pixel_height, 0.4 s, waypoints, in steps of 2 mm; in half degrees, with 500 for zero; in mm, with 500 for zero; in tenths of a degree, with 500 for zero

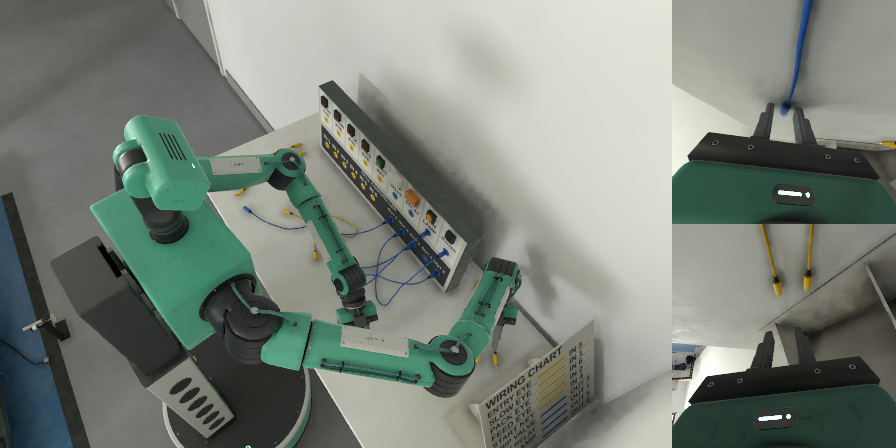R 420 1221 448, -9 77 -63, 99 0 -13, 30. L 82 1308 476, 19 77 -61, 96 0 29, 29. Base. Camera 2127, 0 82 57, 100 0 0

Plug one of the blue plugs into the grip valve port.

R486342453 L361344408 B500500500
